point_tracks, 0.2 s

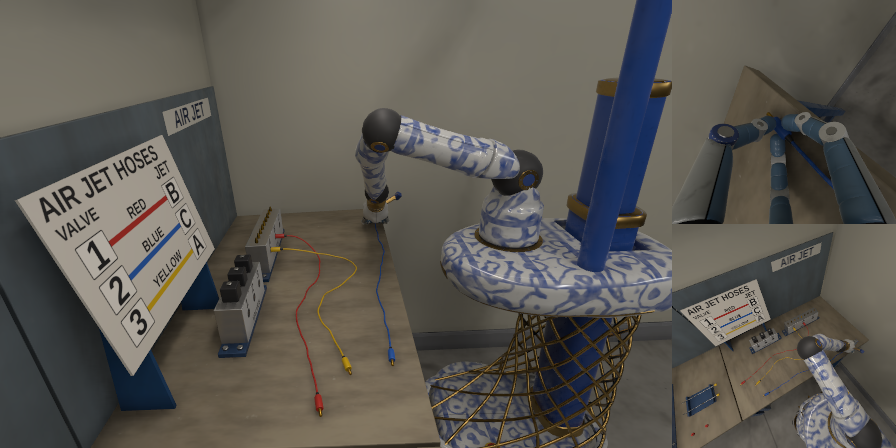R 143 -13 1393, 7 34 94, 0 94 -34, 15, tips 0 -19 147, 14 -2 144, -13 -1 144. Base. Camera 572, -6 -91 -41
0: (374.7, 207.0, 1.281)
1: (373.7, 215.0, 1.399)
2: (374.1, 223.8, 1.387)
3: (0.000, -0.019, 0.147)
4: (0.014, -0.002, 0.144)
5: (-0.013, -0.001, 0.144)
base: (0.000, 0.000, 0.000)

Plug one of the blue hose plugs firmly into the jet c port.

0: (374.7, 208.8, 1.287)
1: (373.9, 218.7, 1.403)
2: (374.2, 223.7, 1.396)
3: (0.000, -0.011, 0.145)
4: (0.007, 0.004, 0.143)
5: (-0.008, 0.005, 0.144)
